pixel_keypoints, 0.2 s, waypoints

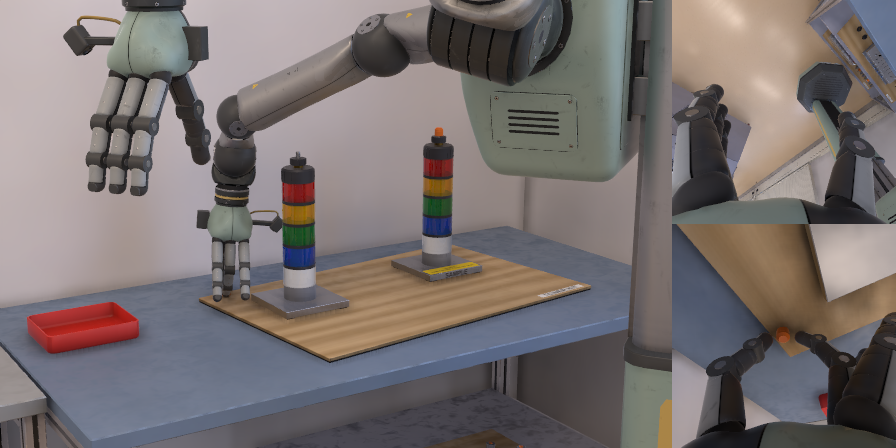R -196 107 1981, -9 98 20, 19 21 -96, 25, tips 0 -22 145, 23 103 129, 0 20 147, -23 96 135. L -169 -60 1086, 1 97 24, 40 -22 89, 126, tips 0 76 145, 23 -74 147, 0 -74 147, -23 -74 147. Base. Camera 608, 0 -97 -24

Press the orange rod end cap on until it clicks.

R394490500t500500500i500500500m500500500r500504497 L320221500364388500283428500 B500500500
